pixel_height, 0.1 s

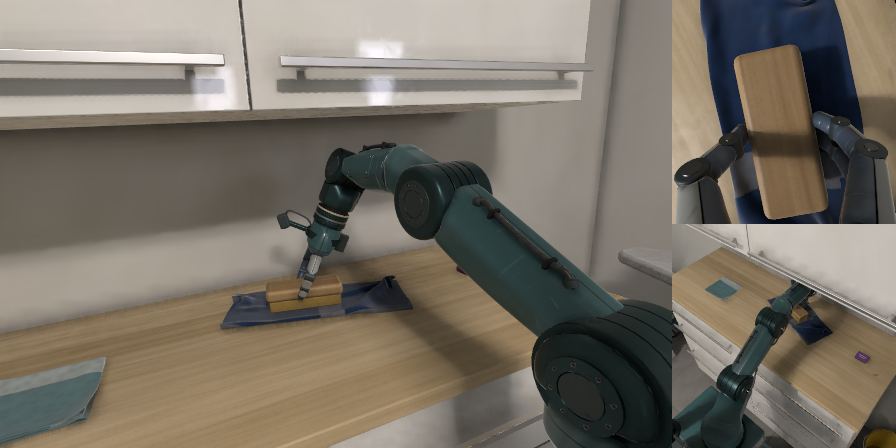R -74 277 655, -41 91 0, -1 0 100, 51, tips 0 -35 122, 10 29 123, -10 32 123. Camera 317, -1 24 97, 100 5 0

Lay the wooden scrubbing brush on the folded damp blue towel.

R303283040500500500487t500499500m500501500
